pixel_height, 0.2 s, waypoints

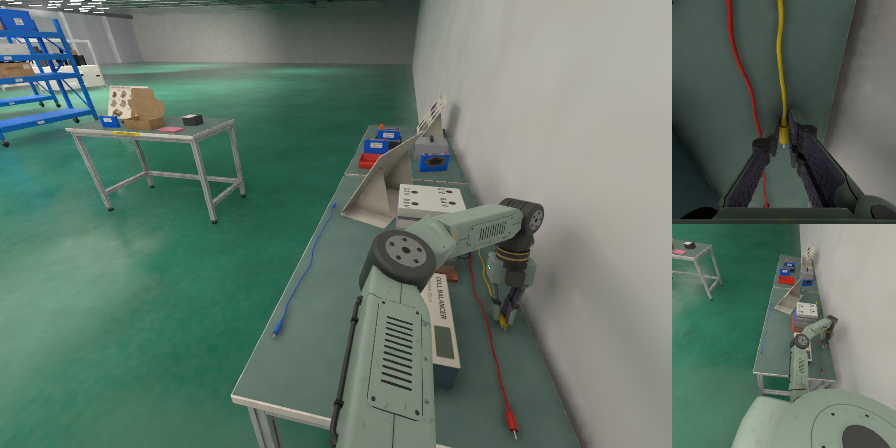R 400 545 478, 5 98 -21, 97 -10 -22, 12. Base. Head 21 32. Camera 570, 0 52 85, 100 0 0

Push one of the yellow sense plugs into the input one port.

R501304053512503494488 B500500500
